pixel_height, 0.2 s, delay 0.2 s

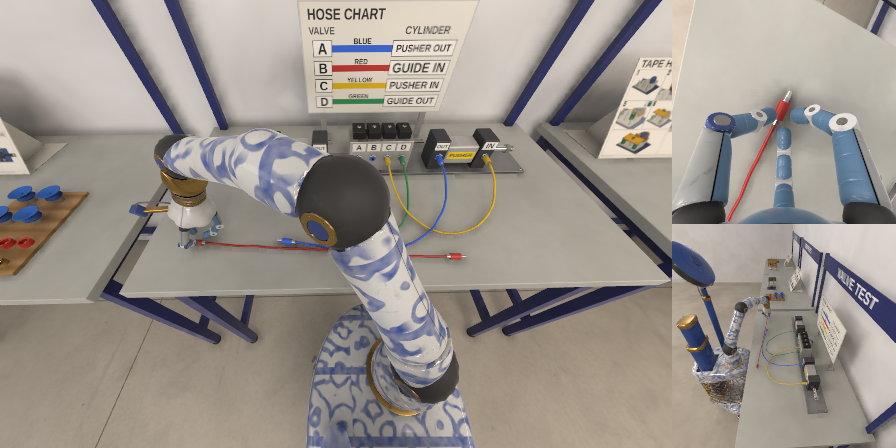R -352 472 323, -35 94 -1, 11 5 99, 19, tips 0 -18 144, 15 9 143, -15 9 143. Base. Head 0 53. Camera 505, 0 79 61, 100 0 0

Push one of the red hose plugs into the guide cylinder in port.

R202239010500500500515t500493503i506503503m493504503 B500500500
